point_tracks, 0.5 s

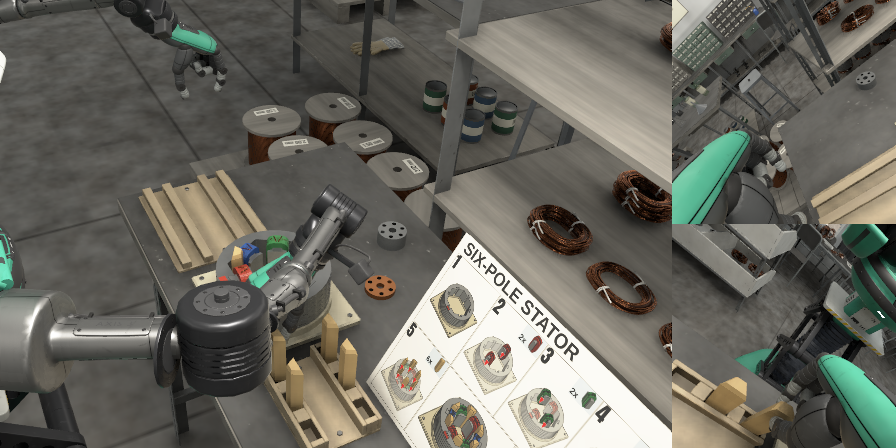R -90 170 1114, -5 78 62, -88 26 -40, 2, tips 15 35 124, 16 60 125, 7 43 69, -10 40 61, -21 40 55. L -254 -256 1398, -4 78 62, -88 27 -40, 33, tips 15 -14 124, 15 -79 126, 7 -44 74, -10 -40 66, -22 -40 59. Camera 1742, 4 -78 -62
0: (275.3, 277.3, 1.039)
1: (282.1, 333.7, 1.118)
2: (268.7, 338.4, 1.109)
3: (0.015, 0.035, 0.124)
4: (0.016, 0.060, 0.125)
5: (0.007, 0.043, 0.069)
6: (-0.010, 0.040, 0.061)
7: (-0.021, 0.040, 0.055)
10: (196.1, 27.5, 1.324)
11: (187.5, 90.2, 1.388)
12: (213.9, 84.8, 1.409)
13: (0.015, -0.014, 0.124)
14: (0.015, -0.079, 0.126)
15: (0.007, -0.044, 0.074)
16: (-0.010, -0.040, 0.066)
17: (-0.022, -0.040, 0.059)

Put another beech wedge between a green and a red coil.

0: (272.3, 215.3, 0.990)
1: (279.7, 280.4, 1.066)
2: (265.9, 282.0, 1.062)
3: (0.016, 0.050, 0.119)
4: (0.018, 0.045, 0.119)
5: (0.007, 0.044, 0.064)
6: (-0.010, 0.041, 0.057)
7: (-0.021, 0.041, 0.052)
10: (196.0, 27.4, 1.323)
11: (187.4, 90.2, 1.388)
12: (213.9, 84.7, 1.409)
13: (0.015, -0.013, 0.124)
17: (-0.021, -0.040, 0.059)
